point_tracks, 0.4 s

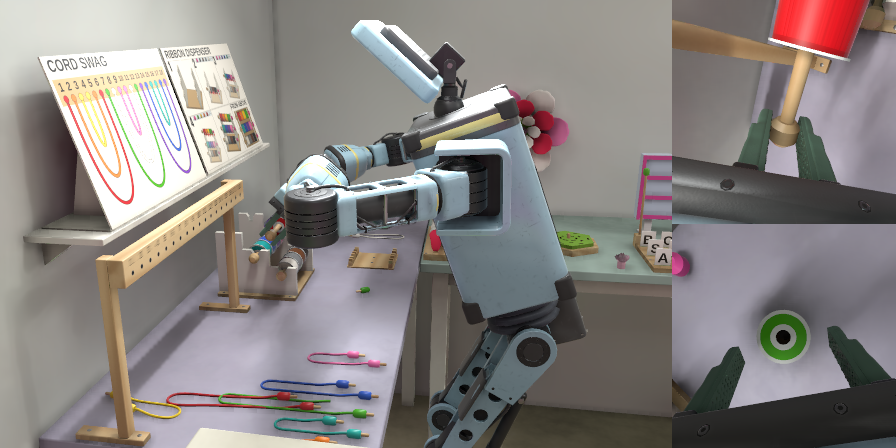R -126 21 2073, -23 84 49, 66 -24 71, 82. L -155 29 1536, -64 67 38, 74 66 8, 24. Base. Camera 685, -2 -96 -29
0: (303.3, 197.1, 2.014)
1: (284.1, 233.6, 2.037)
2: (306.5, 225.6, 2.109)
10: (300.6, 200.4, 1.490)
11: (276.2, 241.3, 1.538)
12: (262.1, 229.0, 1.534)
base: (0.000, 0.000, 0.000)

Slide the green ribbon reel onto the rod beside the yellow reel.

0: (301.2, 212.3, 2.033)
1: (286.8, 246.5, 2.071)
2: (300.3, 241.5, 2.115)
10: (300.7, 200.4, 1.489)
11: (272.4, 237.8, 1.536)
12: (266.0, 232.2, 1.535)
